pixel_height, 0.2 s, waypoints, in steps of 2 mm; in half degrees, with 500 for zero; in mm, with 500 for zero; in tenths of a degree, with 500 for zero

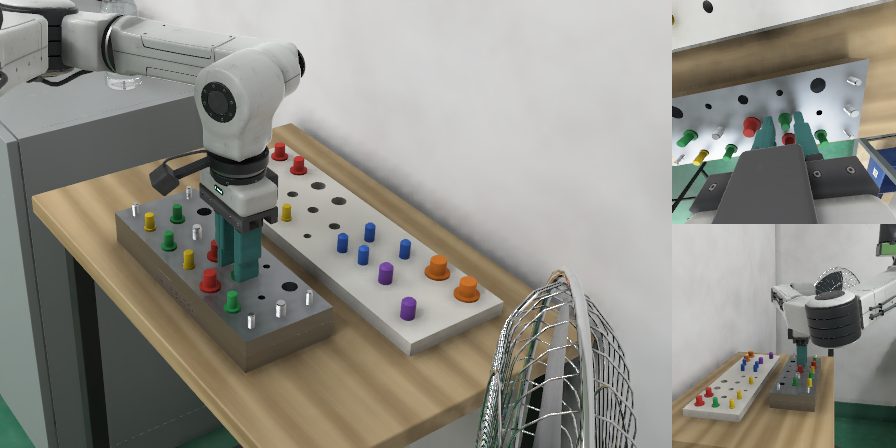R -82 694 1000, 0 100 0, 59 0 -81, 29. Base. Camera 1560, 3 54 84, 100 -5 0

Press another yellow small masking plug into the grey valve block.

R237250439500500500500 B500500500
